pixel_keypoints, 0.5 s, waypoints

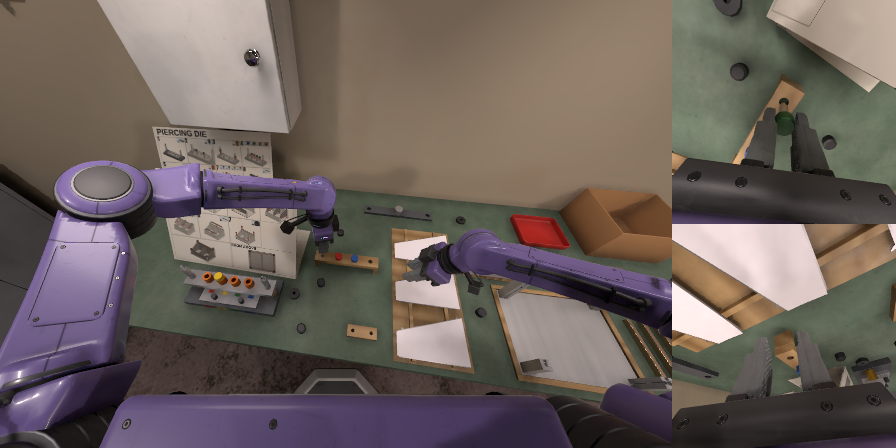R 210 132 634, -42 37 83, -47 69 -55, 30. L -39 63 673, 0 62 79, -21 -77 60, 20. Base. Head 0 52. Camera 675, 0 -62 -79

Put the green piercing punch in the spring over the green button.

R608554500 L405515354420549368419560383 B500500500
